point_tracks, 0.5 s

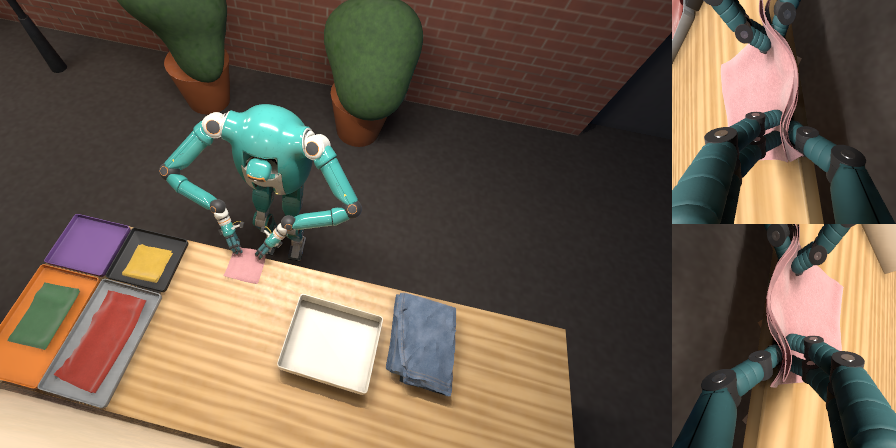R -476 128 1800, 33 89 32, 4 32 -95, 0, tips 0 -9 147, 12 9 148, -12 7 147. L -369 151 1794, -64 66 39, 30 -26 92, 0, tips 0 9 147, 12 -8 148, -12 -8 148. Base. Camera 2483, 5 -48 -87
0: (227.1, 227.4, 1.762)
1: (238.0, 248.3, 1.809)
2: (237.1, 249.9, 1.790)
3: (0.000, -0.009, 0.147)
4: (0.012, 0.009, 0.148)
5: (-0.012, 0.007, 0.147)
10: (273.5, 238.1, 1.747)
11: (260.3, 253.2, 1.804)
12: (258.3, 254.6, 1.785)
13: (0.000, 0.009, 0.147)
14: (0.012, -0.008, 0.148)
15: (-0.012, -0.008, 0.148)
base: (0.000, 0.000, 0.000)

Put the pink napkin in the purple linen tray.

0: (222.8, 226.0, 1.709)
1: (234.3, 247.4, 1.758)
2: (233.3, 249.1, 1.739)
3: (0.000, 0.021, 0.129)
4: (0.012, -0.016, 0.135)
5: (-0.012, -0.015, 0.135)
10: (271.3, 238.0, 1.694)
11: (257.9, 253.5, 1.751)
12: (255.8, 255.0, 1.733)
13: (0.000, -0.008, 0.139)
14: (0.012, 0.005, 0.142)
15: (-0.012, 0.006, 0.142)
